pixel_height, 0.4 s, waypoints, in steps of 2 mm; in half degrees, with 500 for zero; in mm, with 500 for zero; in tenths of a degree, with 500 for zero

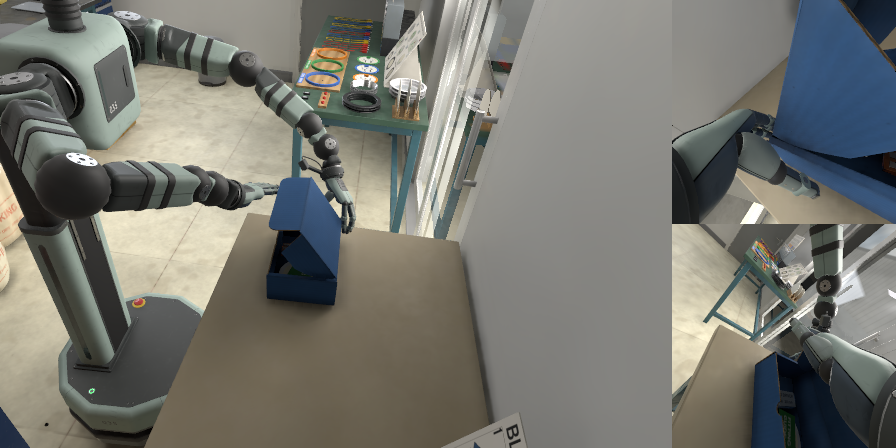R -146 669 857, 10 97 20, 53 -22 82, 26, tips 47 87 63, 22 121 81, 3 130 84, -15 122 82. L 52 740 933, -26 90 -35, -80 1 60, 81, tips 12 10 103, 18 -89 104, 3 -90 106, -10 -90 102. Base. Camera 1628, 6 62 78, 100 -9 0

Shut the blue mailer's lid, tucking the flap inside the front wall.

R253199499508497516499t500500500i501500500m500500501r500500500 L330221444t500499500i500499500m500500500r500501500 B500500500
